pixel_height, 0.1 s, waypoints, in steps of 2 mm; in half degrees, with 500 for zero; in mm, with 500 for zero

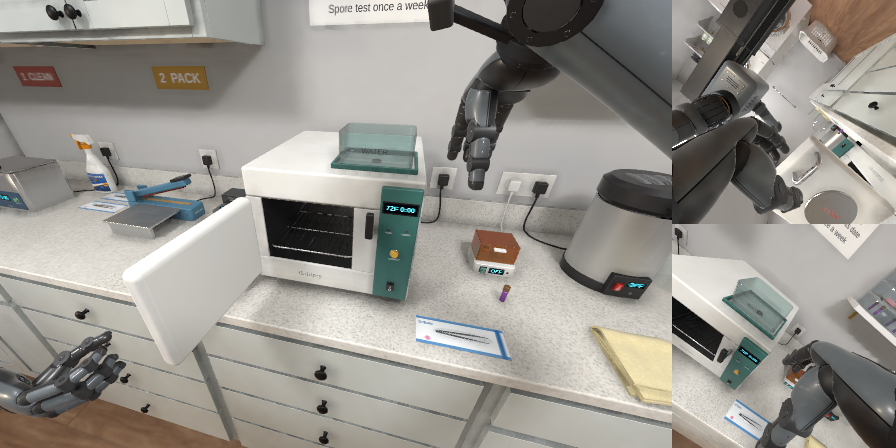R 176 110 352, 0 100 0, 24 0 97, 96, tips 17 -13 122, 29 106 124, 6 107 125, -18 107 121. L -370 396 272, 68 -18 71, -72 0 69, 50, tips 17 -13 124, 27 -80 124, 6 -81 125, -16 -80 121. Camera 1434, 0 50 87, 100 0 0

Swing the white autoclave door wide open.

R467163662 L103354519500500500501t500500500i500500500m500500500r500500500
